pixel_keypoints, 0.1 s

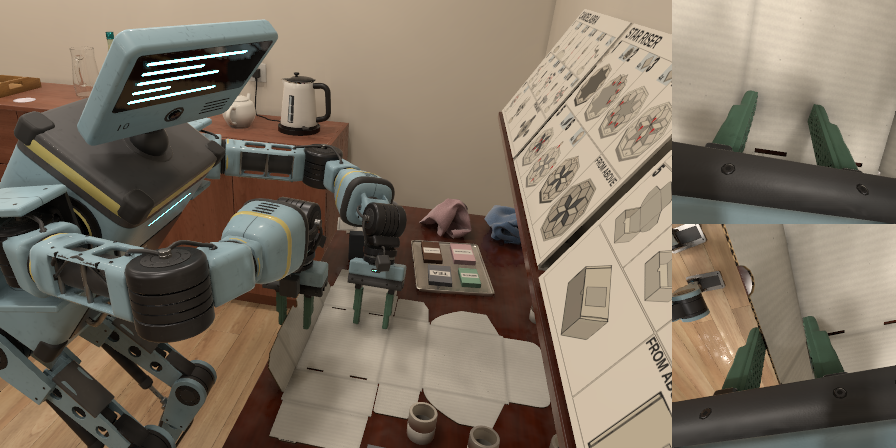R -78 180 1006, -4 90 43, 97 13 -19, 37. L 73 198 1104, -12 99 8, -97 -14 22, 50. Base. Camera 669, 4 -90 -43

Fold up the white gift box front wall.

R465559494451638493477645494 L541561499516640503551650502 B500500500
